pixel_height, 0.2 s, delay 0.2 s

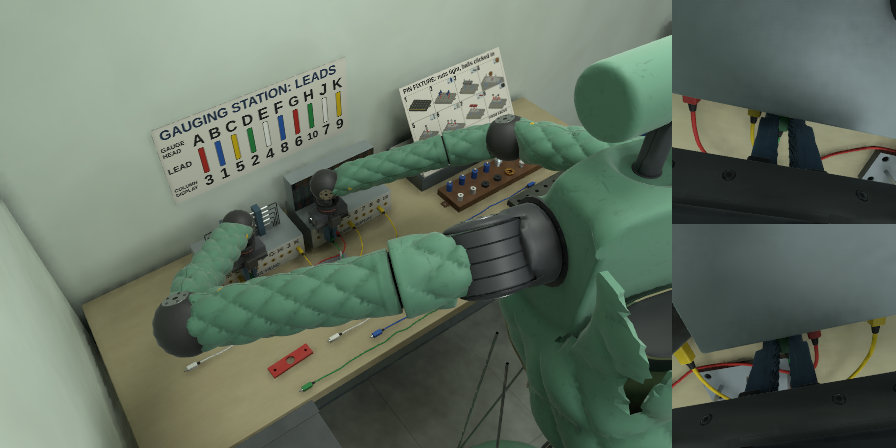R -87 1281 1192, 0 100 0, 84 0 54, 11. L -315 1283 1047, 0 100 0, 84 0 54, 11. Base. Camera 1332, -4 72 70, 100 5 0

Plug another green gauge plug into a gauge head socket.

R327232053500500500489 L249273049500500500489 B500500500
